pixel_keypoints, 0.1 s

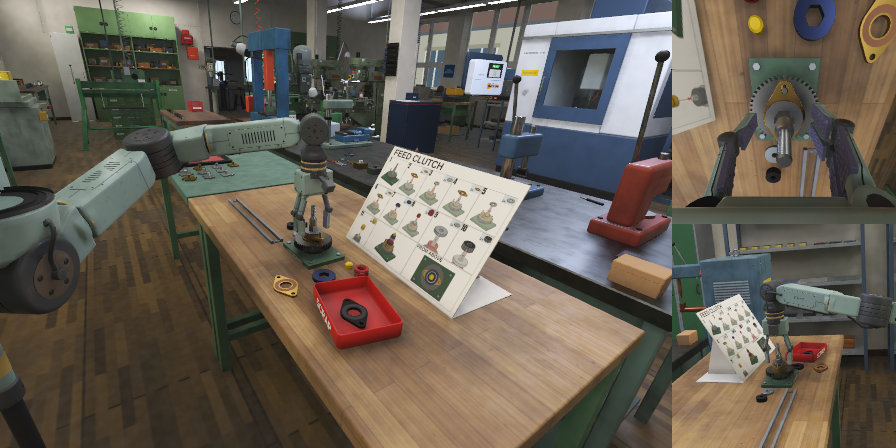R -60 2 906, -3 92 39, -84 19 -51, 68. Base. Camera 1304, 4 -92 -39

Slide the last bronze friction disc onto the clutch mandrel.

R477417484 B500500500
